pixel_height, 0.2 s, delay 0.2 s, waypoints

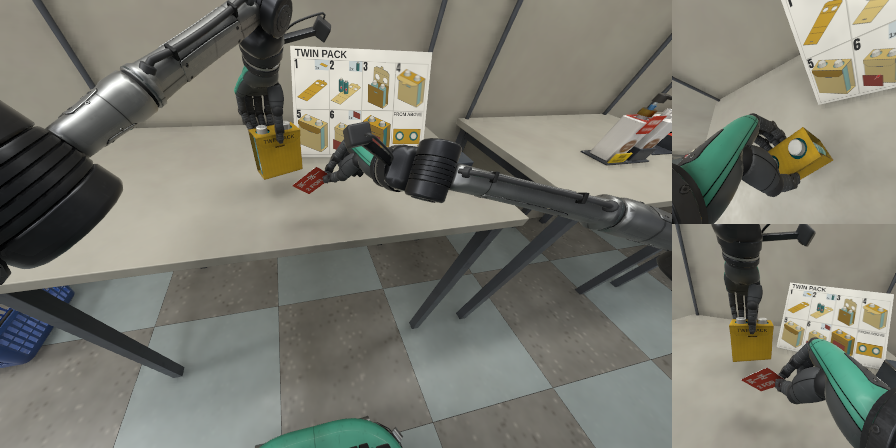R -3 257 383, -58 77 25, -3 -33 95, 0, tips 15 43 124, 17 52 125, 6 45 63, -10 43 56, -22 42 51. L -126 220 490, 7 99 -12, 53 -14 -84, 45, tips 15 -15 125, 20 -75 126, 5 -75 125, -12 -75 122, -28 -73 109. Base. Head -12 32. Camera 375, 3 72 70, 100 -5 0

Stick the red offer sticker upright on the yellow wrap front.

R316177108491513532500t503515494i504481491m500500500r500500500l501499501 L273131155500501501485t499479496i500510498m500508498r500503499l501502500 B499500500 E499500
